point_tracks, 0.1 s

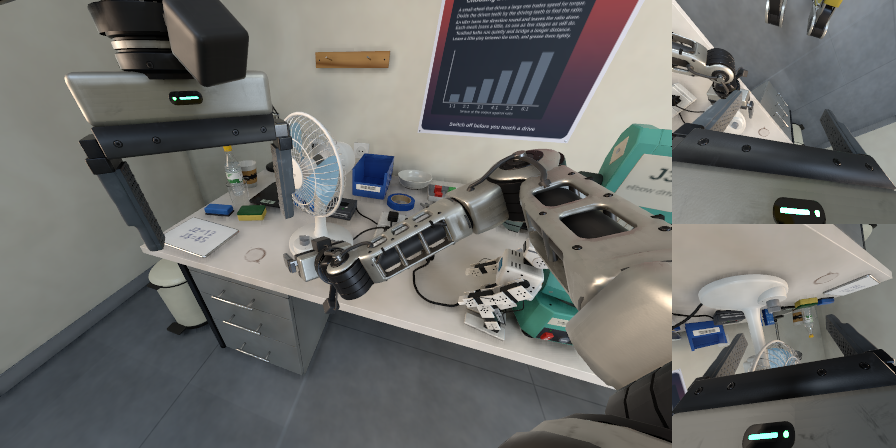R -61 66 568, -40 -8 91, -90 25 -37, 110. L -108 -6 229, 0 83 56, -90 25 -37, 110. Camera 485, 0 -83 -56
0: (328.3, 261.4, 0.459)
1: (333.9, 242.6, 0.592)
2: (283.9, 258.0, 0.544)
10: (179.3, 71.6, 0.162)
11: (145.8, 234.9, 0.205)
12: (289.0, 202.9, 0.253)

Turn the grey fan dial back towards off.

0: (322.5, 263.9, 0.447)
1: (331.4, 244.6, 0.580)
2: (279.6, 259.6, 0.536)
10: (178.9, 70.8, 0.162)
11: (145.5, 234.5, 0.205)
12: (288.9, 202.5, 0.253)
